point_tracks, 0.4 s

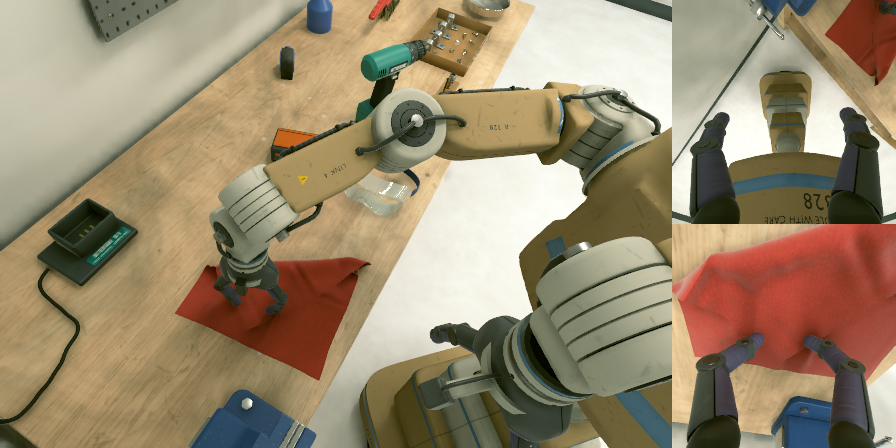R -146 142 724, -10 62 78, 97 23 -5, 46, tips 0 -32 146, 0 31 146. L 135 182 415, -8 56 82, -27 -81 52, 126, tips 0 75 146, 0 -74 147. Camera 709, 9 -56 -82
0: (248.1, 266.6, 0.630)
1: (234.4, 298.5, 0.725)
2: (270.2, 307.6, 0.722)
3: (0.000, -0.032, 0.146)
4: (0.000, 0.031, 0.146)
10: (523.1, 371.7, 0.316)
11: (439.1, 334.5, 0.453)
12: (503.5, 485.4, 0.376)
13: (0.000, 0.075, 0.146)
14: (0.000, -0.074, 0.147)

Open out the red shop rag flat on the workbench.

0: (248.4, 269.3, 0.635)
1: (234.9, 300.0, 0.731)
2: (270.5, 309.2, 0.727)
10: (523.2, 371.5, 0.316)
11: (439.2, 334.3, 0.453)
12: (503.5, 485.0, 0.377)
